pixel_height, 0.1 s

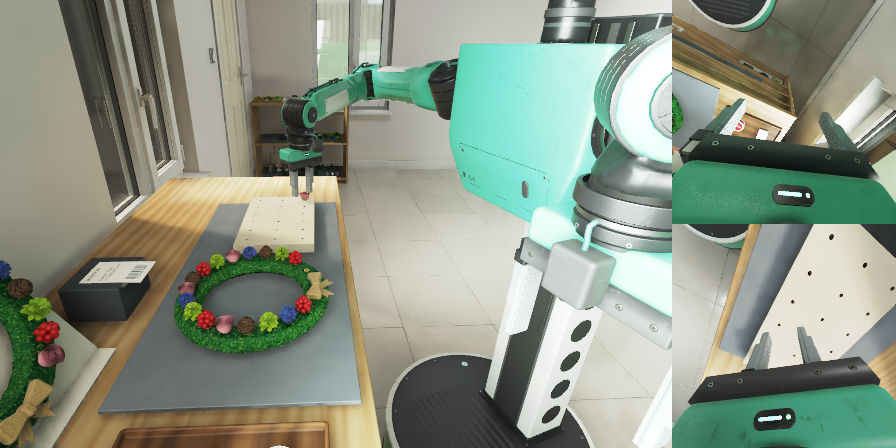R -92 373 1006, 0 100 -1, -73 0 -68, 39. L 193 232 226, 0 100 0, 35 0 -94, 110. Base. Camera 485, 0 43 90, 100 -1 0

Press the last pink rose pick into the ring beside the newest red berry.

R302183113500505500500 L574365253 B500500500
